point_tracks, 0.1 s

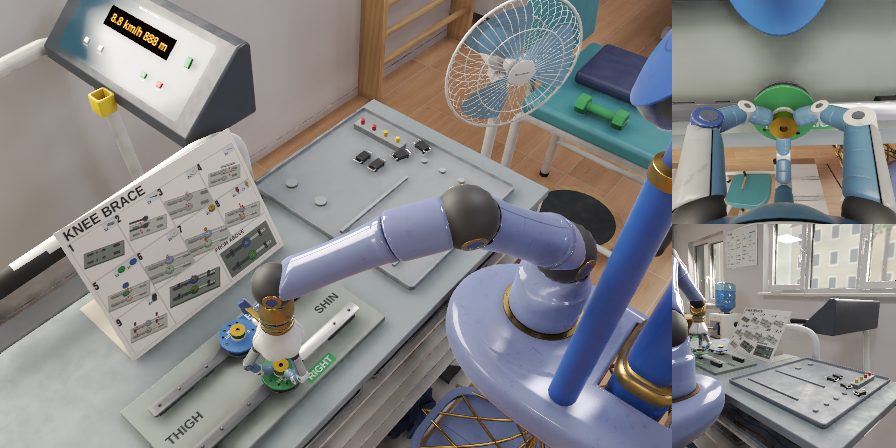R -102 273 1240, -1 69 72, 96 -20 20, 25, tips 0 -22 132, 18 9 132, -18 9 132. Base. Camera 1138, 1 -69 -72
0: (277.1, 331.3, 1.154)
1: (268.9, 370.9, 1.236)
2: (292.5, 365.1, 1.245)
3: (0.000, -0.022, 0.132)
4: (0.018, 0.009, 0.132)
5: (-0.018, 0.009, 0.132)
base: (0.000, 0.000, 0.000)

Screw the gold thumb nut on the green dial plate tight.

0: (276.9, 331.1, 1.153)
1: (268.7, 370.8, 1.235)
2: (292.4, 364.9, 1.244)
3: (0.000, -0.023, 0.132)
4: (0.019, 0.009, 0.132)
5: (-0.019, 0.009, 0.132)
